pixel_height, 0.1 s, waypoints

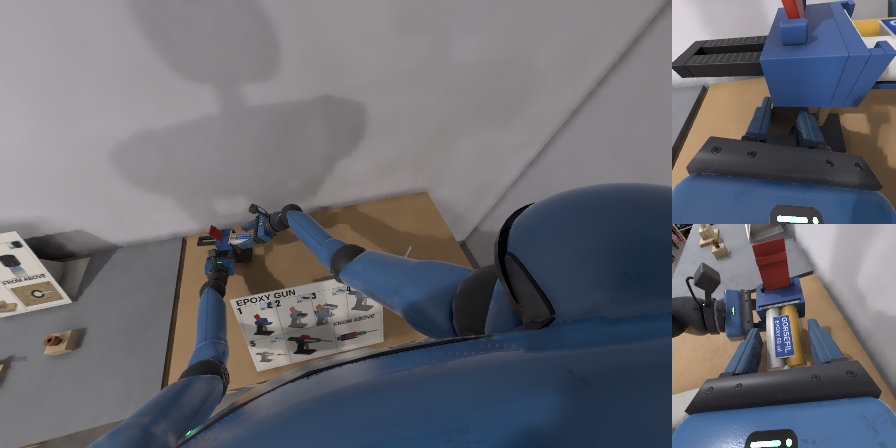R -338 760 465, -86 51 -7, -8 0 100, 64. L -436 844 454, -20 41 89, 96 27 10, 34. Base. Camera 903, 0 82 57, 100 0 0

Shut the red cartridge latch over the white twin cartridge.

R241231175501500489500 L225249060500500501467 B500500500
